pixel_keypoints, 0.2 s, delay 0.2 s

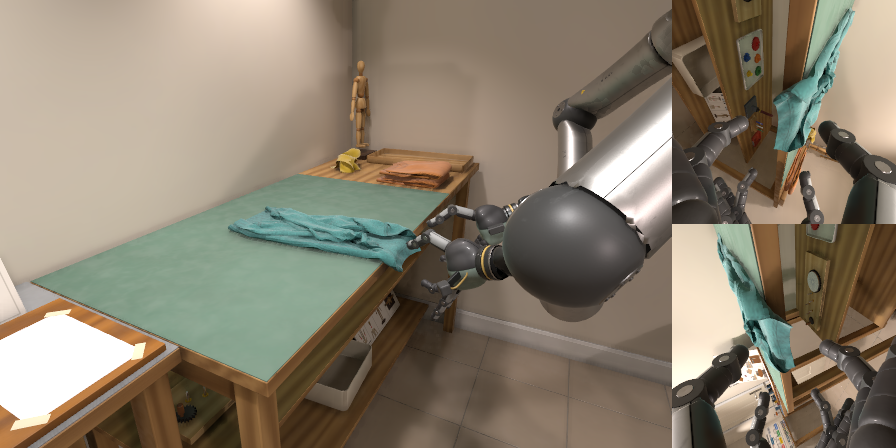R 238 37 928, -91 32 25, 36 92 14, 68, tips 0 -44 145, 23 101 130, 0 42 147, -23 102 130. L 171 81 821, -58 10 81, -36 -92 -15, 67, tips 0 43 145, 23 -103 129, 0 -42 147, -23 -101 130. Base. Camera 1207, -1 -93 -36

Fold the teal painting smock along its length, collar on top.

R638497519580493517593550518t500499500i500502499m500501500r500502499 L613554527558525524573587524t500501500i500500500m500499500r500499500 B500500500
